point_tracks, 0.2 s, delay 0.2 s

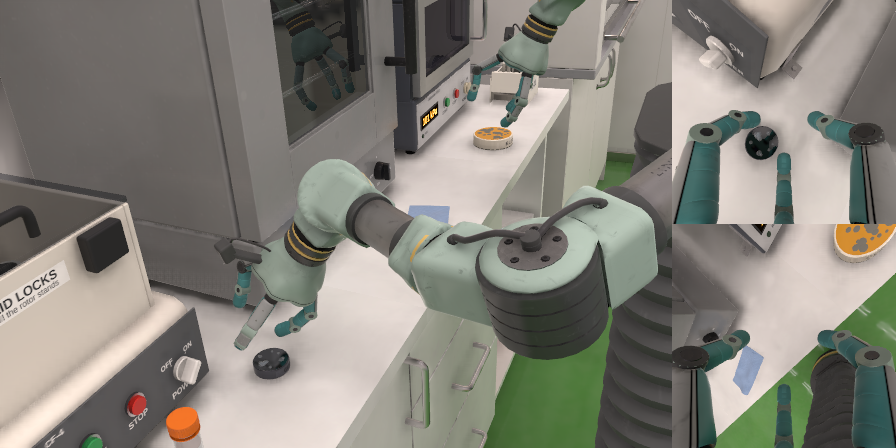R 316 -230 1274, -33 76 56, 88 46 -10, 87, tips 0 -51 147, 44 25 147, -45 26 147. L -108 132 873, -47 68 56, -56 -72 41, 61, tips 0 39 147, 33 -19 147, -33 -19 147. Camera 582, -9 -88 -47
0: (526.3, 49.9, 1.206)
1: (471.5, 93.6, 1.279)
2: (520.8, 117.6, 1.268)
3: (0.000, -0.051, 0.147)
4: (0.044, 0.025, 0.147)
5: (-0.045, 0.026, 0.147)
10: (293.5, 263.8, 0.805)
11: (239.8, 298.0, 0.889)
12: (270.6, 345.4, 0.856)
13: (0.000, 0.039, 0.147)
14: (0.033, -0.019, 0.147)
15: (-0.033, -0.019, 0.147)

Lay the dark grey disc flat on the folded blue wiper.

0: (526.4, 49.9, 1.206)
1: (471.6, 93.6, 1.279)
2: (520.8, 117.5, 1.268)
3: (0.000, -0.052, 0.147)
4: (0.044, 0.026, 0.147)
10: (291.9, 267.2, 0.801)
11: (231.9, 302.5, 0.880)
12: (283.1, 348.9, 0.862)
13: (0.000, 0.046, 0.147)
14: (0.040, -0.023, 0.147)
15: (-0.040, -0.023, 0.147)
